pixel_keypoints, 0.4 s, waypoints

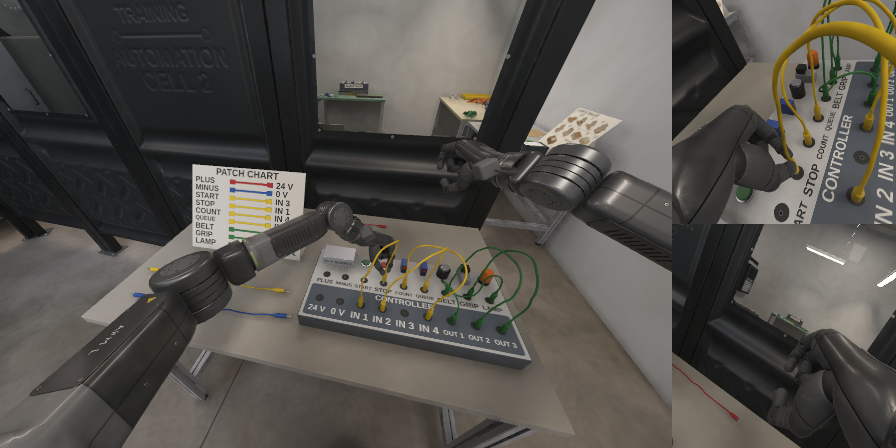R 238 -109 515, -28 28 92, -6 -96 28, 12, tips 17 28 106, 18 66 108, 6 44 74, -10 40 66, -21 39 60. L 136 125 618, 23 91 34, -85 36 -38, 0, tips 14 -37 124, 16 -54 126, 6 -45 63, -10 -43 56, -22 -42 51. Base. Head 0 34. Camera 1383, 0 -79 -61

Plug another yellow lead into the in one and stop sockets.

R648381500603435502601421498t500499501i500500500m500500500r500500500l500500500 L541511510545571510551567510t501491497i501509496m500500501r500500501l500500500 B500500500 E500500
